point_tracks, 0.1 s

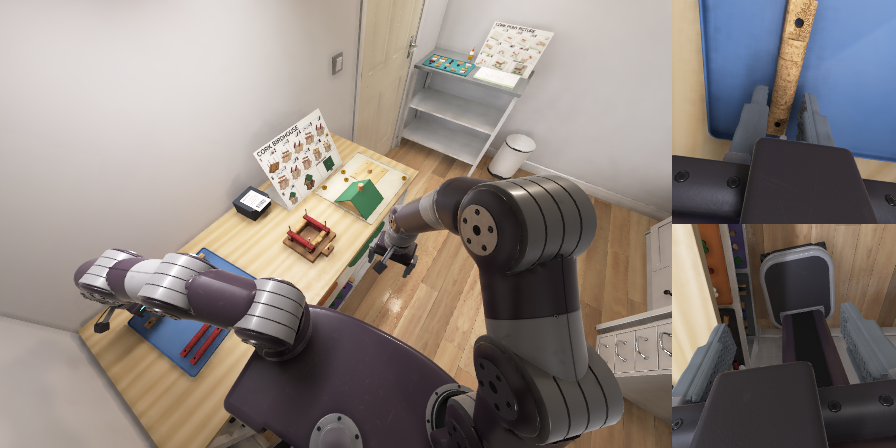R 153 119 698, 0 58 82, 90 36 -26, 94. L -620 294 819, 0 57 82, 87 40 -28, 28. Base. Head 26 55. Camera 889, 0 -58 -82
0: (396.1, 242.7, 0.600)
1: (369.2, 256.0, 0.713)
2: (406.6, 271.9, 0.684)
10: (128.1, 298.0, 0.721)
11: (157.7, 312.8, 0.812)
12: (148.3, 305.6, 0.826)
base: (0.000, 0.000, 0.000)
head: (0.458, 0.954)

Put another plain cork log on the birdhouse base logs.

0: (396.0, 242.7, 0.600)
1: (369.1, 256.1, 0.713)
2: (406.4, 272.0, 0.684)
10: (129.7, 299.0, 0.726)
11: (158.9, 313.5, 0.818)
12: (149.6, 306.4, 0.831)
